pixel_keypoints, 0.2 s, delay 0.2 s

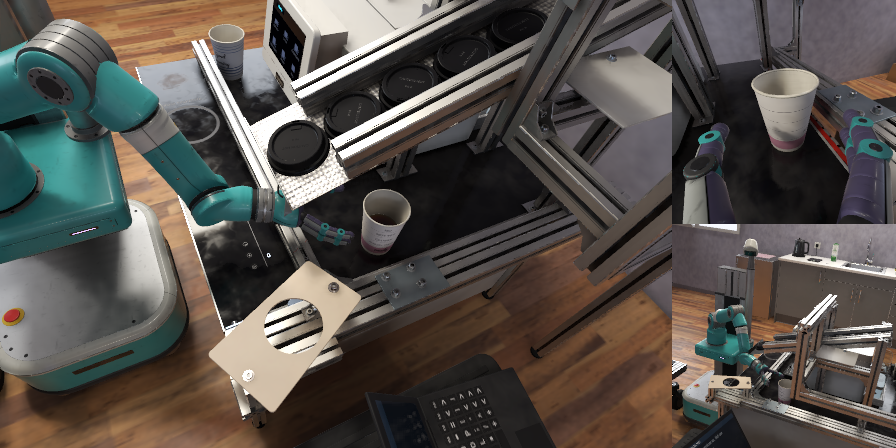R 9 -22 749, 96 7 28, 11 80 -59, 103, tips 0 -59 124, 10 59 124, -10 59 124. Camera 686, 10 -59 -80

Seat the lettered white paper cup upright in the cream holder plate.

R471473508529443509541524506t500499499i500501499m500501499
